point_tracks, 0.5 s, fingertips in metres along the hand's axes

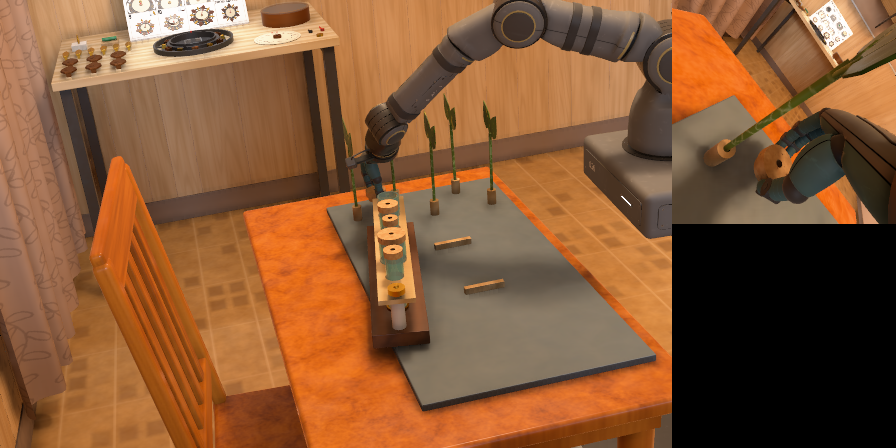R 79 -69 1937, 15 85 51, -28 -45 85, 34, tips 13 12 104, 17 59 106, 4 58 105. Base. Camera 845, -11 -89 -43
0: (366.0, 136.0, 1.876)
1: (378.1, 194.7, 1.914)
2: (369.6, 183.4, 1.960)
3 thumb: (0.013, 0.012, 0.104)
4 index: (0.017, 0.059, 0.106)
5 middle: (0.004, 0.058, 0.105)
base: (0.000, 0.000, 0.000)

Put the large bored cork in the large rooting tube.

0: (367.0, 129.6, 1.855)
1: (378.0, 187.5, 1.899)
2: (371.7, 179.3, 1.932)
3 thumb: (0.013, 0.024, 0.102)
4 index: (0.017, 0.051, 0.104)
5 middle: (0.003, 0.054, 0.104)
